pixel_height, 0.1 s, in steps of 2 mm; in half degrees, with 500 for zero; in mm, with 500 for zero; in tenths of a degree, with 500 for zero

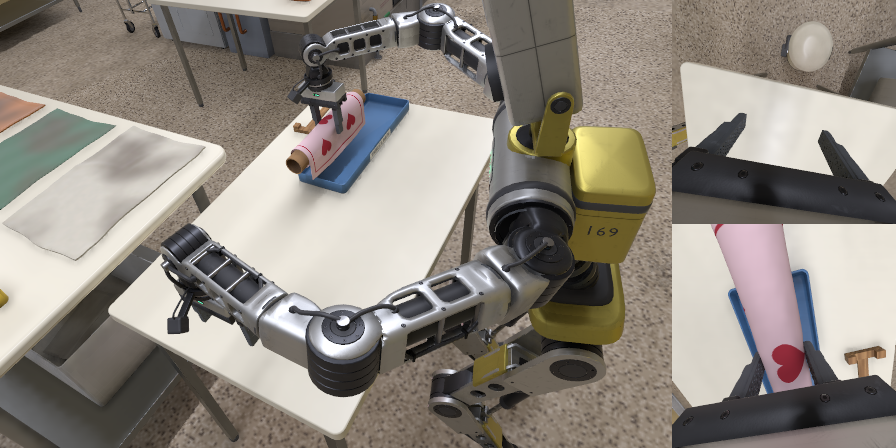R -111 719 1064, 4 100 -3, -86 5 50, 52. L -285 712 468, 0 100 0, -86 0 51, 100. Base. Camera 1668, -9 71 70, 99 13 0

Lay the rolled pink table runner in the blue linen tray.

R333120471497500495496 L227324479 B500500500
